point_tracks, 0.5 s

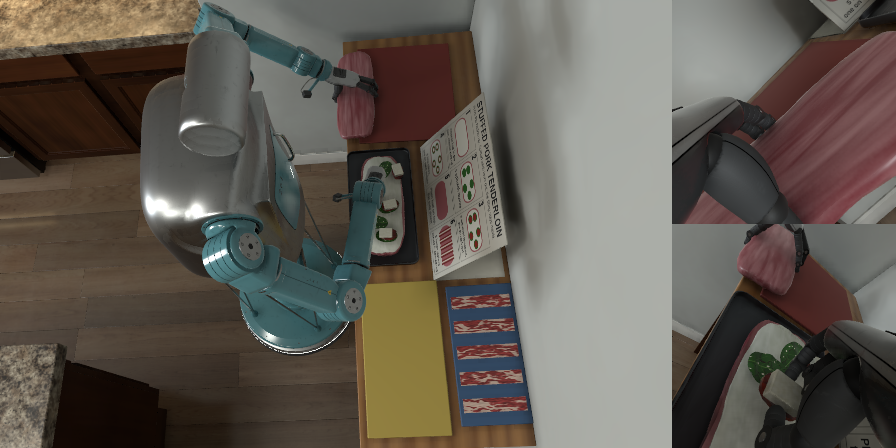R 111 -94 1611, 10 38 92, 25 -90 35, 17, tips 17 24 107, 17 68 108, 7 45 63. L 67 -407 1798, 36 38 85, -93 9 36, 96, tips 16 21 118, 22 -111 121, 2 -106 122. Base. Camera 2367, -9 -38 -92
0: (372.0, 170.5, 1.500)
1: (372.2, 195.8, 1.604)
2: (375.1, 184.4, 1.617)
3: (0.017, 0.024, 0.107)
4: (0.017, 0.068, 0.108)
5: (0.007, 0.045, 0.063)
10: (342.6, 73.1, 1.696)
11: (338.9, 98.9, 1.818)
12: (373.1, 92.7, 1.777)
13: (0.016, 0.021, 0.118)
14: (0.022, -0.111, 0.121)
15: (0.002, -0.106, 0.122)
base: (0.000, 0.000, 0.000)

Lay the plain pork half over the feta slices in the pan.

0: (372.2, 159.1, 1.519)
1: (374.0, 182.4, 1.625)
2: (373.1, 175.7, 1.633)
3: (0.017, 0.029, 0.105)
4: (0.018, 0.062, 0.106)
10: (342.5, 72.8, 1.694)
11: (338.8, 98.6, 1.817)
12: (373.0, 92.4, 1.775)
13: (0.014, 0.016, 0.119)
14: (0.022, -0.108, 0.122)
15: (0.003, -0.094, 0.122)
